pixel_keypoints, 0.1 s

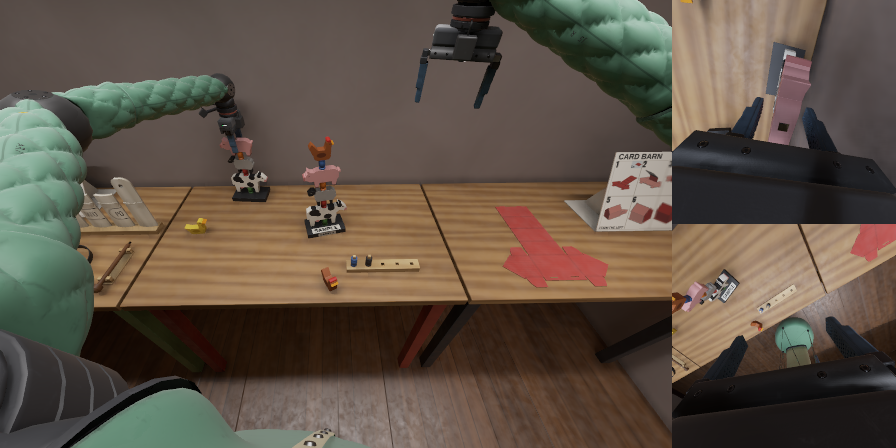R 236 -266 542, 0 71 70, 96 21 -21, 110. L -386 -308 1007, 0 71 70, 5 -70 71, 56. Base. Camera 739, 0 -71 -70

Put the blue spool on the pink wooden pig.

R630206500 L392329487404369489397383488 B500500500
